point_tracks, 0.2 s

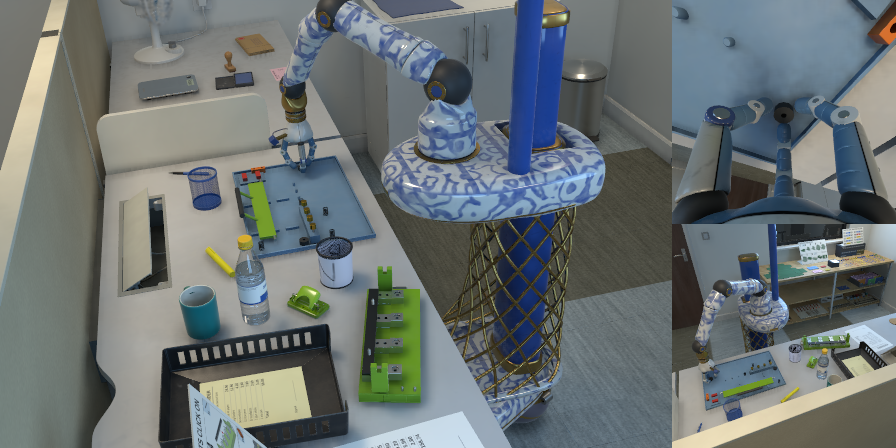R -103 -176 2288, 7 84 53, -22 -51 83, 30, tips 0 -23 147, 20 11 146, -20 12 147. Base. Camera 1106, -6 -84 -54
0: (296.2, 127.1, 2.224)
1: (301.8, 167.5, 2.267)
2: (298.7, 160.0, 2.309)
3: (0.000, -0.023, 0.147)
4: (0.020, 0.011, 0.146)
5: (-0.020, 0.012, 0.147)
base: (0.000, 0.000, 0.000)

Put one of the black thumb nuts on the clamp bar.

0: (296.4, 128.1, 2.225)
1: (301.9, 168.6, 2.268)
2: (298.8, 160.9, 2.311)
3: (0.000, -0.024, 0.147)
4: (0.021, 0.011, 0.147)
